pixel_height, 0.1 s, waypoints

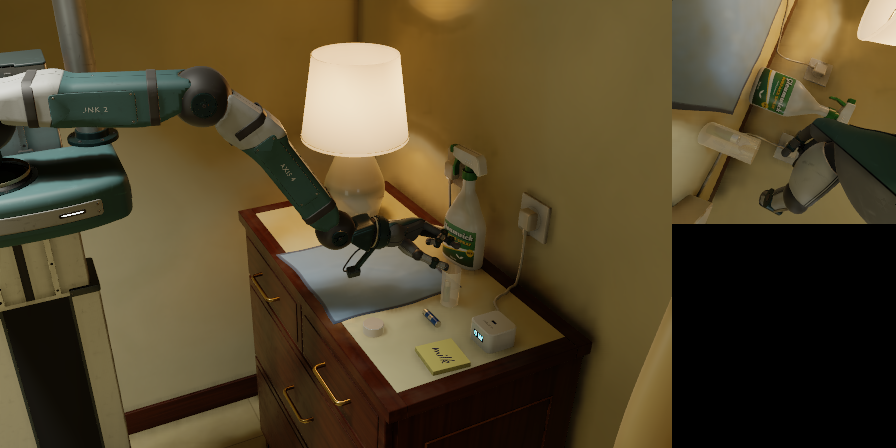R 218 704 1184, 86 37 -36, 44 -14 89, 36, tips 15 12 124, 15 82 125, 7 44 74. Camera 828, 0 47 88, 100 1 0

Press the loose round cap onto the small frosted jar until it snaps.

R436250141526511521501t500499500i500501500m500500500
